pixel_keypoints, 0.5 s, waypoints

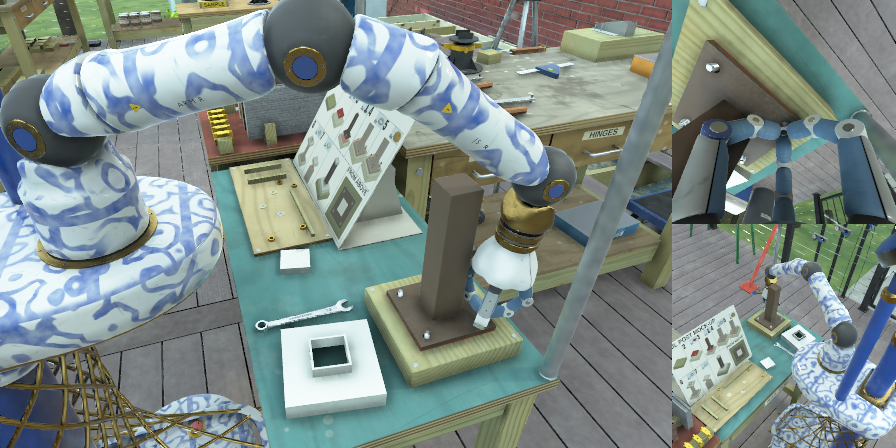R 230 143 710, -11 80 58, 52 55 -66, 10, tips 0 -13 132, 11 6 132, -11 6 132. Base. Camera 1349, -2 -82 -57

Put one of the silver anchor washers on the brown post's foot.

R668558512639637506648650515t500503498i495498497m505498497 B500500500
